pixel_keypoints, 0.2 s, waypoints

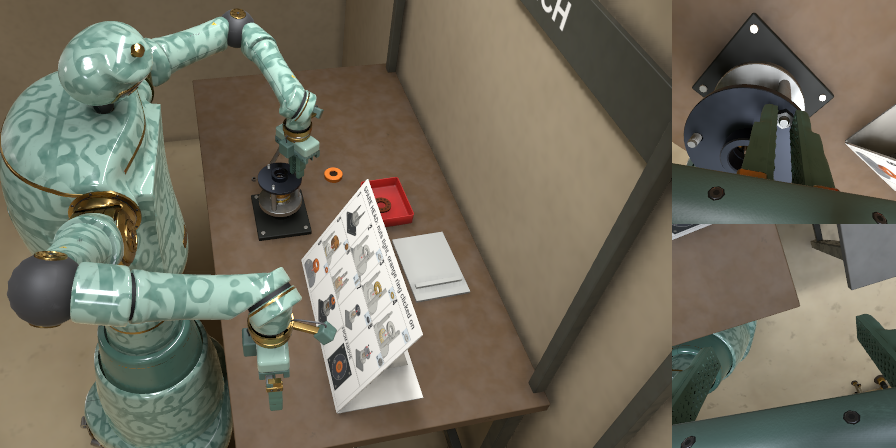R -104 244 1082, -4 67 74, 13 74 -66, 110. L -98 -134 1638, -5 66 75, 69 56 -45, 12. Base. Camera 1290, 5 -67 -74

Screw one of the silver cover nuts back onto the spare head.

R435658500 L461365500463424500458415500 B500500500
